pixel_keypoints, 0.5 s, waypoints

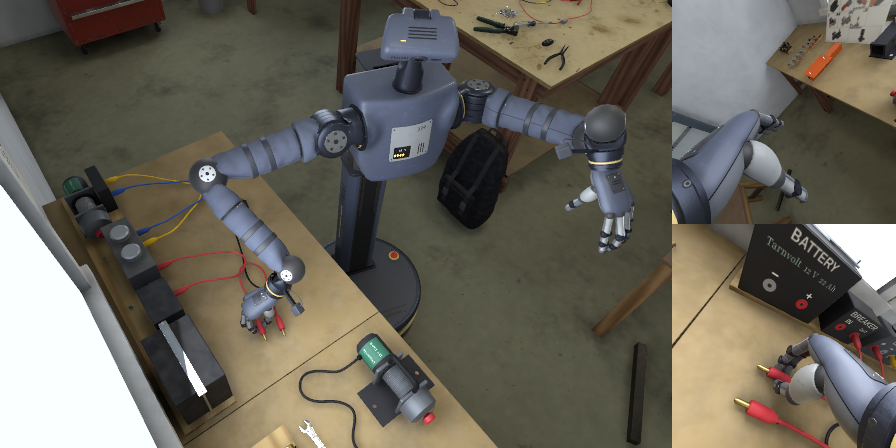R -210 282 1327, -3 65 76, -92 27 -27, 11, tips 15 33 124, 24 59 126, 7 60 125, -10 41 57, -21 40 52. L 538 5 1027, -5 61 79, -36 -75 56, 96, tips 15 12 123, 21 -106 124, 4 -106 125, -13 -107 122, -28 -104 102. Base. Camera 1248, 5 -61 -79

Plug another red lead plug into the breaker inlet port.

R414602477422637476415640479t502515495i499492497m499493497r499501498l500500500 L777446500 B500500500
